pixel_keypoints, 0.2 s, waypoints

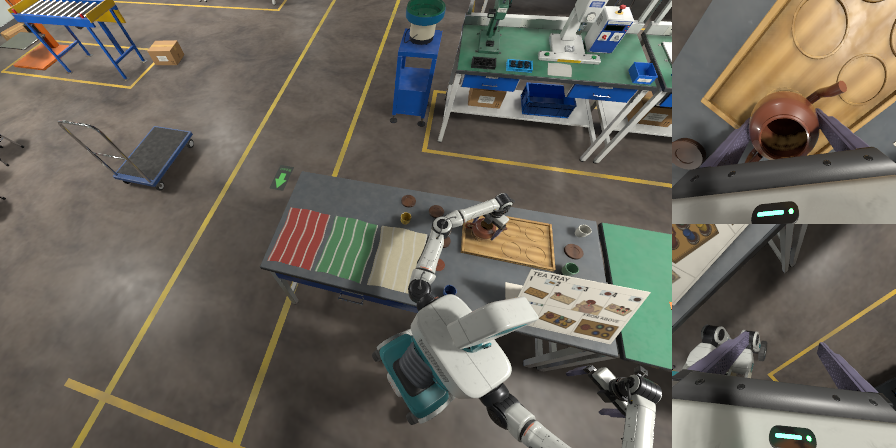R 915 613 1097, 8 51 86, 47 74 -48, 128. L 776 31 1580, 8 51 85, 60 66 -45, 110. Base. Camera 2284, -8 -51 -85

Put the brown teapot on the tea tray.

R771747500 L654490503654519505637497500 B500500500
